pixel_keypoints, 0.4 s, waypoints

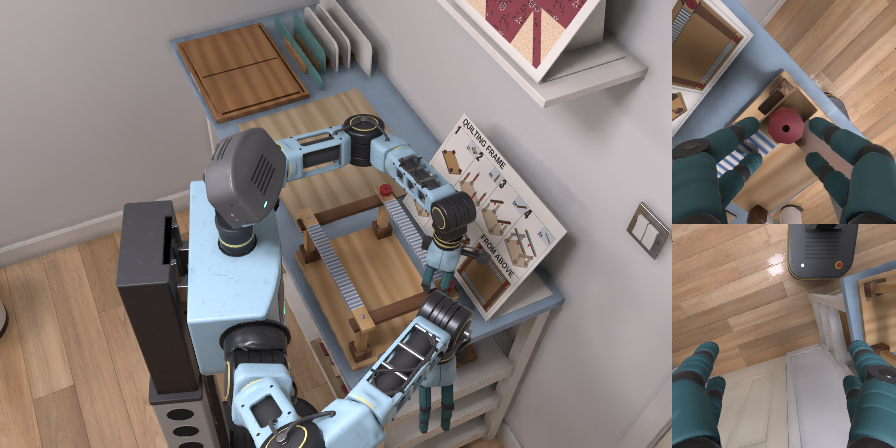R 157 284 1232, -2 64 76, -11 -76 64, 112, tips 19 -66 131, 19 66 131, -19 66 131, -19 -66 131. L 222 119 1542, -1 64 76, -36 71 -60, 43, tips 19 30 131, 19 -30 131, -19 -29 131, -19 29 131. Base. Camera 2259, 1 -65 -76

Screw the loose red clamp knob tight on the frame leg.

R598691500 L608533497603605494598567499t500500500i500499500m500500500r500500500 B500500500
